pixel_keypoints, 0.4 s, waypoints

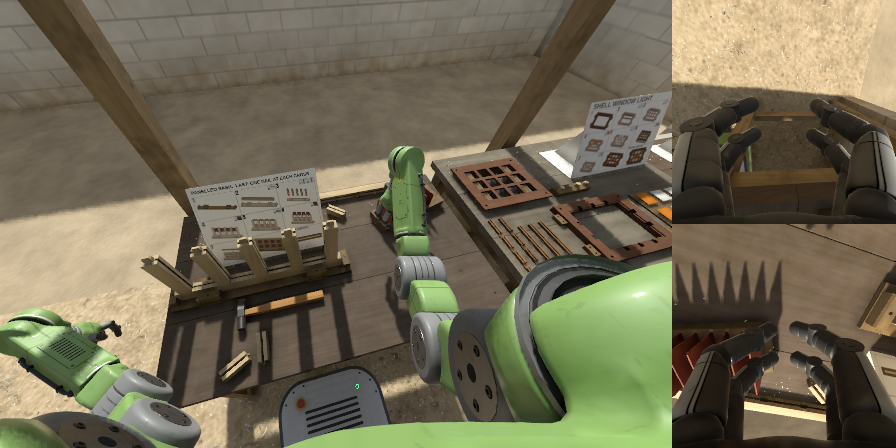R 188 -15 838, 0 60 80, -86 40 -31, 12, tips 18 -14 146, 18 14 147, -18 14 147, -18 -14 147. L -678 366 704, -14 55 82, -25 -82 51, 50, tips 18 33 147, 18 -33 146, -18 -33 146, -18 33 147. Base. Head -14 53. Camera 1539, 0 -60 -80

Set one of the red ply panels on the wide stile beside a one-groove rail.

R559457498556488500547496496t500500500i500500500m500500500r500500500 L241674498275664498270703498t500500500i500500500m500500500r500500500 B523475500
